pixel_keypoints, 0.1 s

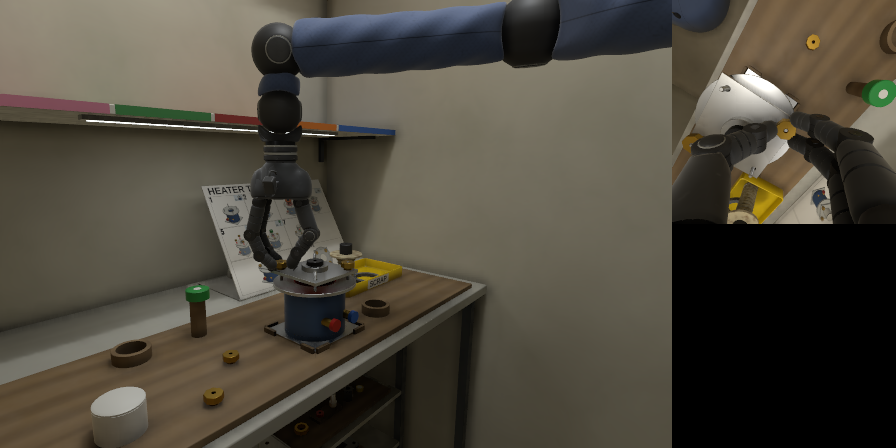R -99 63 736, -1 98 18, -98 -4 17, 12, tips 0 -19 176, 15 16 177, -15 15 177. Base. Camera 344, 1 -99 -17

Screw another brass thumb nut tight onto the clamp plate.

R444454498449551494441548502t500519492i500486495m500487495 B500500500
